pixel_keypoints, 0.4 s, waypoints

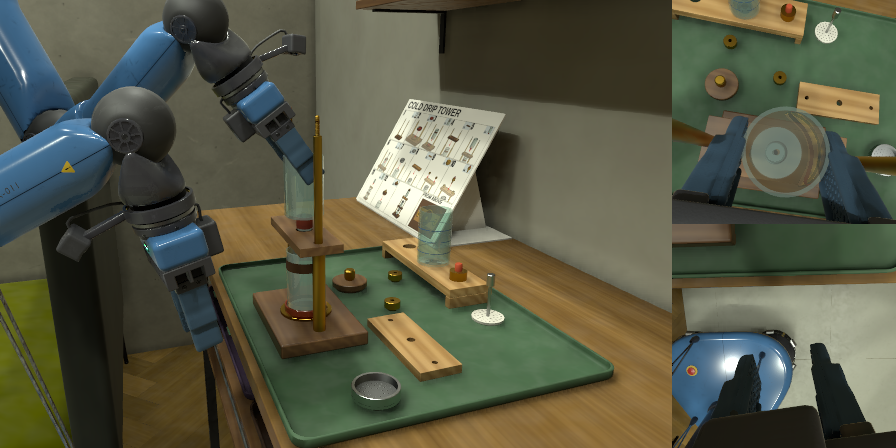R -148 112 619, 19 91 38, 48 25 -84, 40. L -43 -75 757, 54 73 41, 33 26 -90, 54. Base. Camera 378, 0 -96 -29

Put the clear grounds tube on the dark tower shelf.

R332502501357634501372667501 L414314502474432510461417497 B500500500
